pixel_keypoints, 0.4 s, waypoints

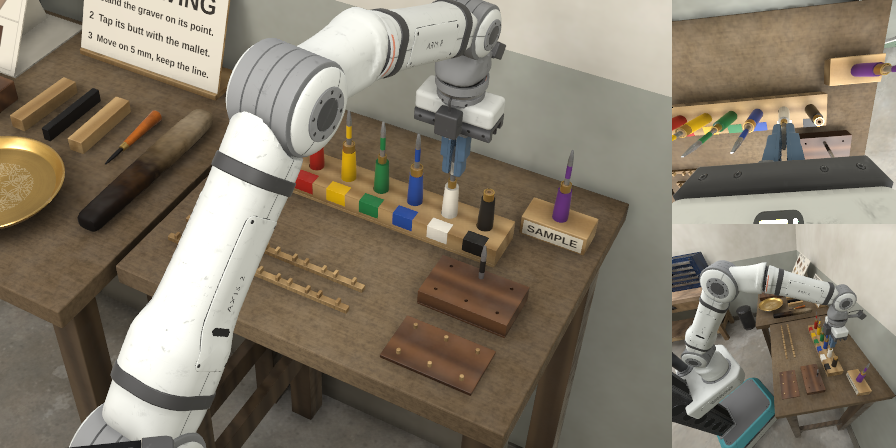R 165 -83 1436, 1 74 68, 87 33 -37, 6. Base. Camera 1039, -1 -74 -68

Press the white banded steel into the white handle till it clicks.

R622304501604403502629416498 B499500500
